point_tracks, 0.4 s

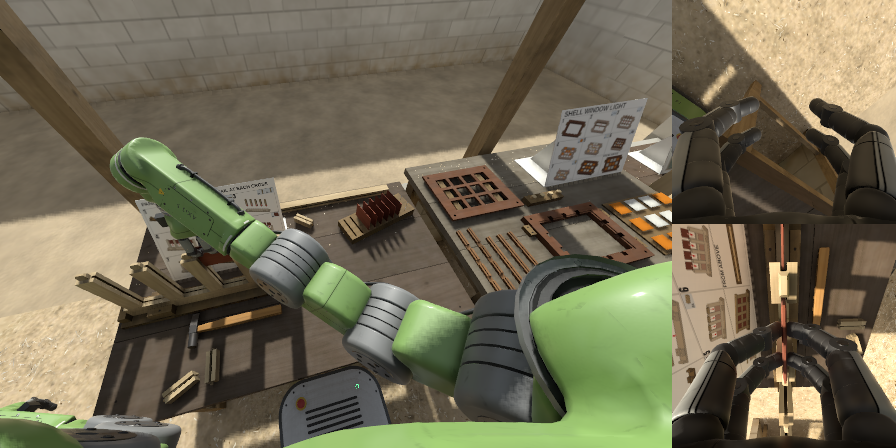R -326 56 607, 0 62 79, 25 76 -60, 0, tips 18 -6 146, 18 8 146, -18 8 146, -18 -6 146. L -721 505 599, -15 59 79, -85 -49 20, 50, tips 18 33 147, 18 -33 146, -18 -33 146, -18 33 147. Base. Head -14 53. Camera 1539, 0 -61 -80
0: (184.1, 214.6, 0.512)
1: (207.9, 241.7, 0.613)
2: (207.4, 248.1, 0.601)
3: (0.018, -0.006, 0.146)
4: (0.018, 0.008, 0.146)
5: (-0.018, 0.008, 0.146)
6: (-0.018, -0.006, 0.146)
10: (4.1, 427.3, 0.504)
11: (41.2, 413.9, 0.606)
12: (58.1, 432.0, 0.592)
13: (0.018, 0.033, 0.147)
14: (0.018, -0.033, 0.146)
15: (-0.018, -0.033, 0.146)
16: (-0.018, 0.033, 0.147)
base: (0.000, 0.000, 0.000)
head: (-0.247, 0.919)

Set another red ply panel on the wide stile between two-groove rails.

0: (200.3, 234.4, 0.573)
1: (219.5, 256.0, 0.673)
2: (219.2, 262.1, 0.661)
3: (0.018, 0.023, 0.127)
4: (0.018, -0.034, 0.112)
5: (-0.018, -0.033, 0.114)
6: (-0.018, 0.033, 0.114)
10: (4.2, 427.2, 0.504)
11: (41.2, 413.8, 0.606)
12: (58.2, 431.9, 0.592)
